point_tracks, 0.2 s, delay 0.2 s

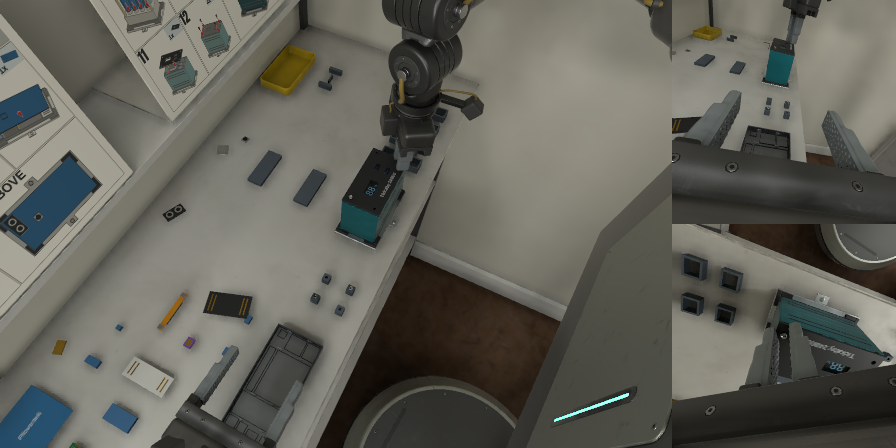R 112 -111 791, -2 51 86, 10 86 -50, 13. L -92 188 586, 45 -68 58, 89 40 -22, 84. Base. Camera 1585, 2 -51 -86
0: (412.9, 106.2, 0.688)
1: (399.4, 149.8, 0.799)
2: (402.7, 165.1, 0.783)
10: (202.6, 467.5, 0.517)
11: (297.4, 393.1, 0.575)
12: (226.5, 354.1, 0.597)
base: (0.000, 0.000, 0.000)

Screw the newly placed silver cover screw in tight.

0: (412.4, 105.7, 0.688)
1: (394.4, 150.8, 0.798)
2: (406.6, 163.5, 0.784)
10: (202.6, 467.5, 0.517)
11: (297.3, 393.1, 0.575)
12: (226.5, 354.1, 0.597)
